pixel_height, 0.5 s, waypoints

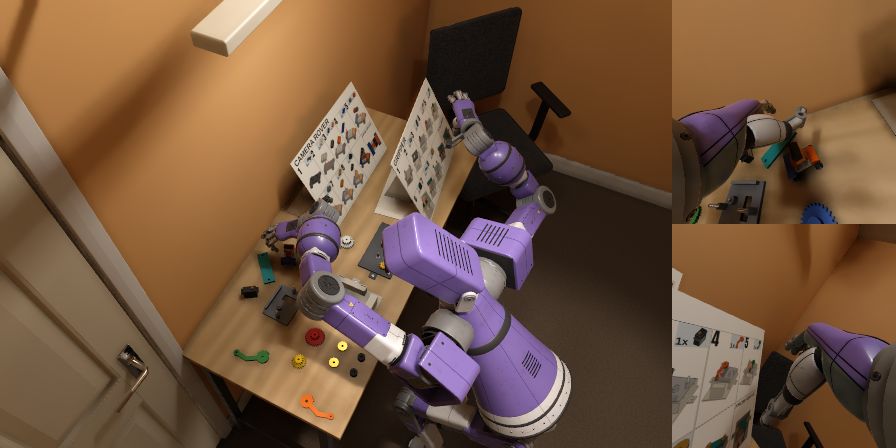R 365 1256 1330, -7 77 64, -8 -64 76, 96, tips 15 -12 123, 21 106 124, 4 106 125, -13 107 122. L -170 1409 928, -6 100 1, 99 6 -12, 32, tips 69 -73 94, 21 -131 108, 3 -108 126, -14 -83 121. Base. Camera 1495, -1 82 58, 100 2 0

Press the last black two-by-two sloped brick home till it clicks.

Rt500500500i500500500m500500500r500500500 L289242086500500500470t486489492i496538520m500515499r498478499
